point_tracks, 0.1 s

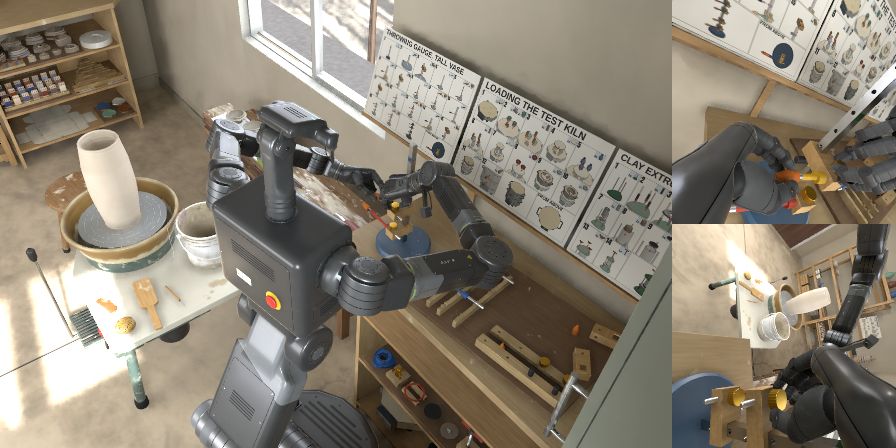R 177 -57 1738, 8 37 93, -99 -11 13, 18, tips 14 31 124, 24 65 125, 6 62 125, -10 40 62, -21 39 56. L 127 -87 1816, 49 80 -34, -85 35 -39, 8, tips 16 -35 124, 23 -59 125, 7 -57 126, -10 -43 56, -22 -41 51. Base. Camera 1315, 0 -74 -67
0: (395.6, 186.5, 1.627)
1: (401.3, 204.4, 1.736)
2: (388.6, 203.0, 1.741)
3: (0.014, 0.031, 0.124)
4: (0.024, 0.065, 0.125)
5: (0.006, 0.062, 0.125)
6: (-0.010, 0.040, 0.062)
7: (-0.021, 0.039, 0.056)
10: (356.6, 165.1, 1.857)
11: (372.5, 196.4, 1.810)
12: (380.0, 193.3, 1.821)
13: (0.016, -0.035, 0.124)
14: (0.023, -0.059, 0.125)
15: (0.007, -0.057, 0.126)
16: (-0.010, -0.043, 0.056)
17: (-0.022, -0.041, 0.051)
base: (0.000, 0.000, 0.000)

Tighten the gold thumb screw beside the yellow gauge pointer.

0: (388.9, 185.1, 1.632)
1: (398.2, 205.0, 1.734)
2: (391.2, 202.6, 1.742)
3: (0.017, 0.042, 0.121)
4: (0.022, 0.057, 0.123)
5: (0.006, 0.057, 0.123)
6: (-0.010, 0.040, 0.060)
7: (-0.021, 0.039, 0.054)
10: (356.7, 165.1, 1.857)
11: (373.6, 196.0, 1.812)
12: (378.9, 193.8, 1.820)
13: (0.016, -0.044, 0.122)
14: (0.022, -0.055, 0.124)
15: (0.007, -0.053, 0.125)
17: (-0.021, -0.041, 0.051)
